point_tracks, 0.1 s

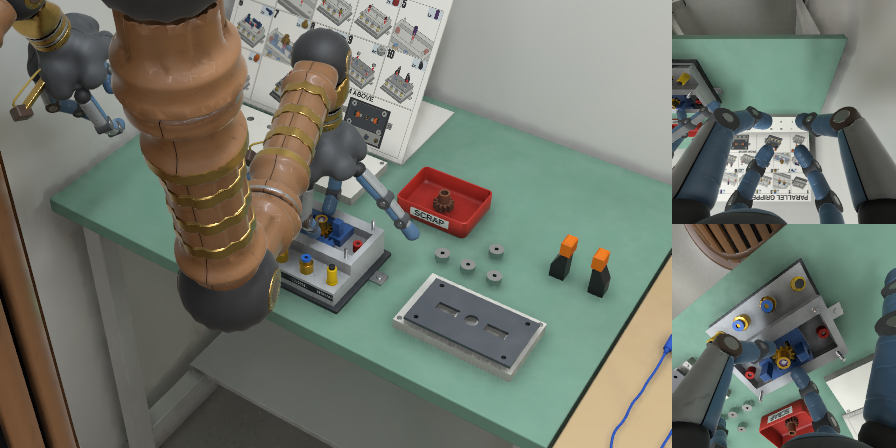R -22 -11 1569, -1 75 66, 37 -61 70, 37, tips 0 -28 178, 145 0 158, 0 28 179, -145 0 158. L -336 -182 1542, 26 41 87, -94 33 12, 50, tips 0 35 179, 35 0 179, 0 -35 179, -34 0 179. Base. Camera 1102, 0 -75 -66
0: (320.4, 153.1, 1.490)
1: (313.2, 226.9, 1.549)
2: (327.5, 204.5, 1.589)
3: (0.000, -0.028, 0.178)
4: (0.145, 0.000, 0.158)
5: (0.000, 0.028, 0.179)
6: (-0.145, 0.000, 0.158)
10: (73.0, 58.2, 1.437)
11: (90.4, 110.2, 1.546)
12: (132.6, 94.3, 1.538)
13: (0.000, 0.035, 0.179)
14: (0.035, 0.000, 0.179)
15: (0.000, -0.035, 0.179)
16: (-0.034, 0.000, 0.179)
base: (0.000, 0.000, 0.000)

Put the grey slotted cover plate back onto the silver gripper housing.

0: (320.6, 147.7, 1.483)
1: (313.4, 222.1, 1.542)
2: (327.7, 199.7, 1.582)
4: (0.146, 0.000, 0.158)
5: (0.000, 0.028, 0.178)
6: (-0.146, 0.000, 0.158)
10: (73.1, 58.2, 1.437)
11: (90.6, 110.1, 1.546)
12: (132.5, 94.4, 1.538)
13: (0.000, 0.034, 0.178)
14: (0.035, 0.000, 0.178)
15: (0.000, -0.034, 0.178)
16: (-0.034, 0.000, 0.178)
